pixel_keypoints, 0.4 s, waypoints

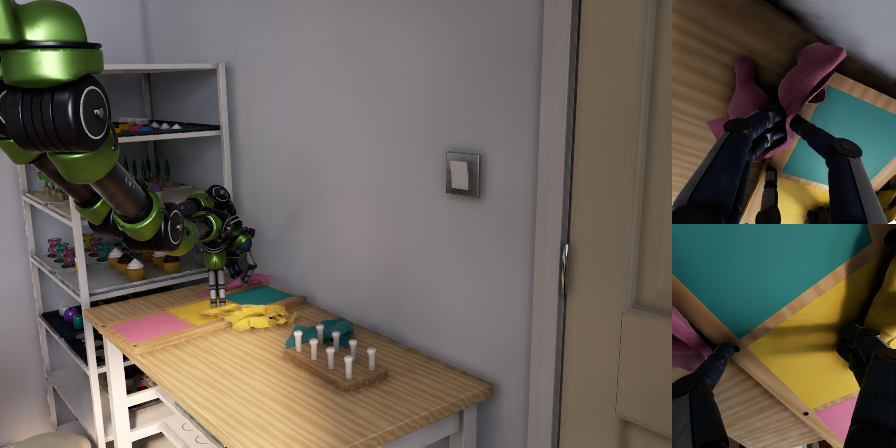R -322 201 1806, 2 98 21, 20 20 -96, 115, tips 0 -65 145, 12 69 145, -12 66 144. L -276 155 1941, 7 96 27, 85 9 -51, 0, tips 0 13 145, 12 -1 147, -12 -2 147. Base. Camera 1383, -3 -98 -21

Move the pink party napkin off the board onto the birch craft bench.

R379559499381612495382634503t500502502i500493503m500496502 L398519499405578499400577499t500467479i500527483m500527484 B500500500
